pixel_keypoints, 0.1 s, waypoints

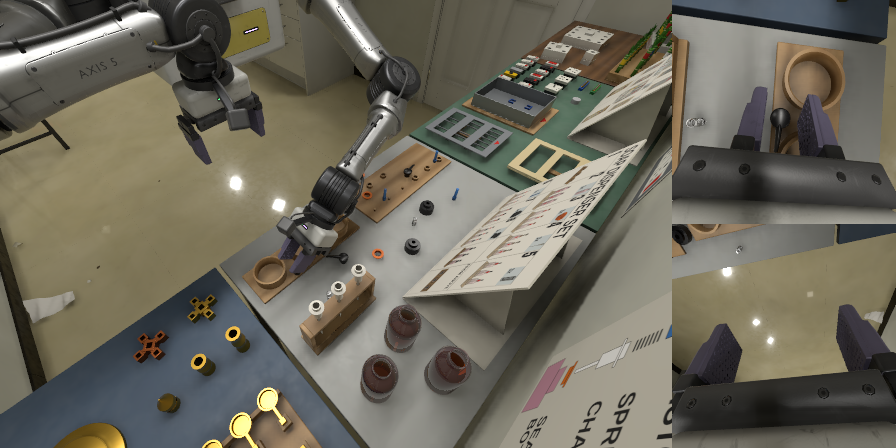R -178 -143 512, 0 59 80, -73 55 -41, 94. L -90 76 640, -52 81 28, -64 -58 50, 33. Base. Camera 608, -3 -63 -78

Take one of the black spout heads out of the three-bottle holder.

R369264500 L485488514 B500500500
